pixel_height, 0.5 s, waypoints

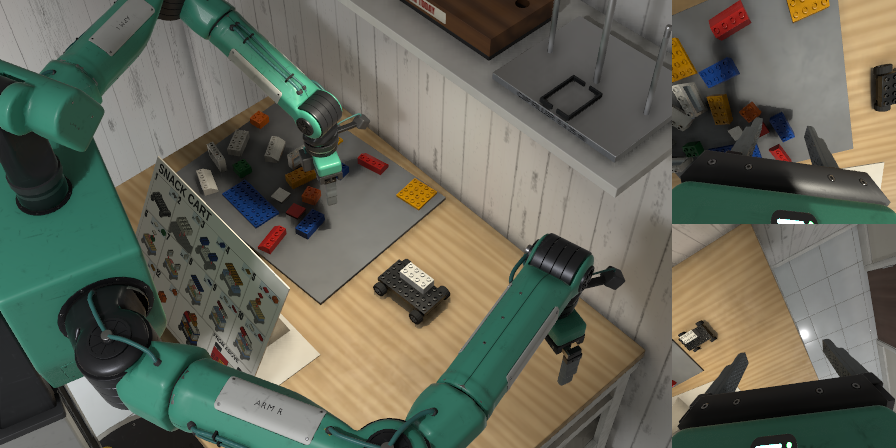R 236 1259 763, 0 100 0, 43 0 -91, 110. L -113 1464 1286, 1 100 0, 29 0 -96, 63. Base. Camera 1580, -5 78 63, 100 6 0

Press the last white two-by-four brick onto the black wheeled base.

R542345321 L263139111500542501500 B500500500
